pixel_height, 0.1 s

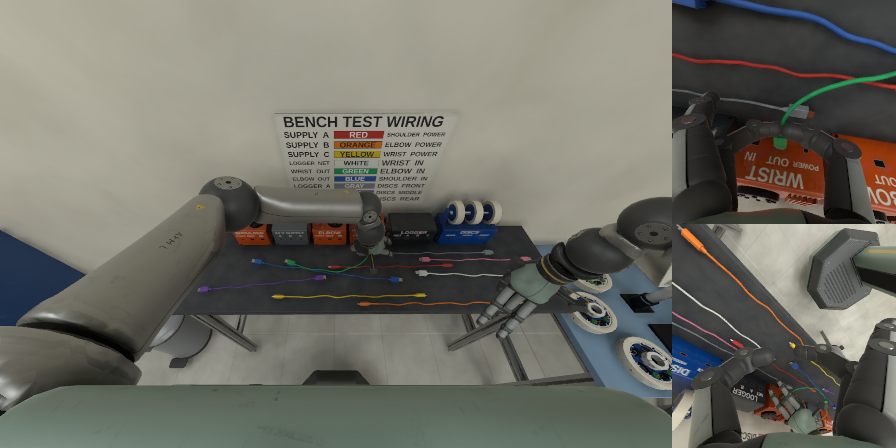R 401 551 213, -17 98 5, -58 -6 -81, 19, tips 0 -19 129, 23 100 131, 0 17 131, -23 100 131. L 111 671 422, 11 94 33, -99 12 -1, 0, tips 0 6 129, 23 -78 145, 0 -9 130, -23 -78 145. Base. Head 0 51. Camera 706, 0 78 63, 100 0 0

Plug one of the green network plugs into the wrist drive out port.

R495294155500500500501t500500499i500504497m500500500r500504497 L367248036500500500500t500497498i500492496m500505497r500492496 E500499
